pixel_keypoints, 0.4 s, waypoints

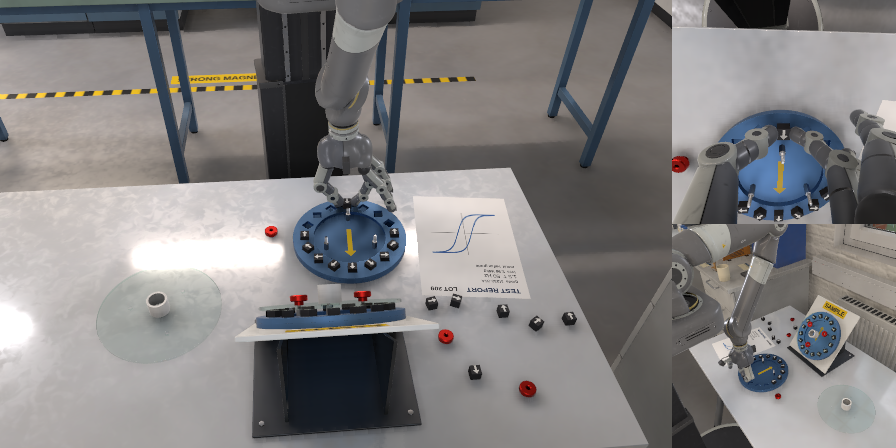R 25 -57 1255, 5 71 70, 100 -7 0, 14, tips 0 -20 175, 30 94 176, 0 17 179, -30 95 177. Base. Camera 1600, 1 -73 -69

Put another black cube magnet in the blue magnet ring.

R508396500499462500521459500t500492500i500509496m500508499r500508496 B500500500
